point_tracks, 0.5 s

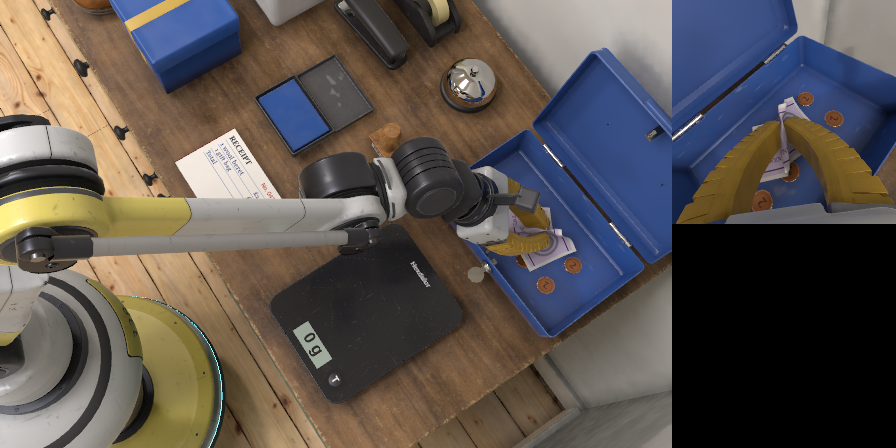R 284 13 1049, 69 26 67, -6 95 -30, 2. Camera 1022, 2 -30 -95
0: (491.7, 209.5, 0.968)
1: (539.4, 225.3, 1.052)
2: (539.8, 240.2, 1.045)

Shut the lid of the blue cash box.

0: (491.9, 209.4, 0.968)
1: (538.9, 207.5, 1.060)
2: (540.3, 258.4, 1.038)
